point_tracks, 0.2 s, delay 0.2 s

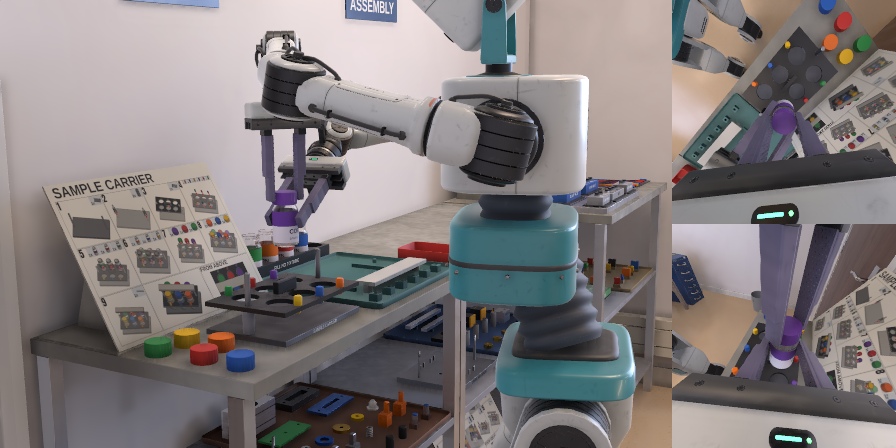R -91 -11 1615, -35 63 -69, -91 -6 41, 51. L -93 -55 1604, 2 99 17, -93 8 -36, 42. Base. Camera 446, -2 -99 -17
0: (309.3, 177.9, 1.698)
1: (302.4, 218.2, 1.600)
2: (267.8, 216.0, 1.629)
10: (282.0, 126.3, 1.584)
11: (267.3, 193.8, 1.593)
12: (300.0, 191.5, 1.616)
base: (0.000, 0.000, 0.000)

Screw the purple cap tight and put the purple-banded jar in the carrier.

0: (313.9, 171.1, 1.716)
1: (307.5, 210.4, 1.618)
2: (273.2, 208.4, 1.647)
10: (281.8, 126.3, 1.584)
11: (270.1, 193.8, 1.593)
12: (296.9, 191.6, 1.616)
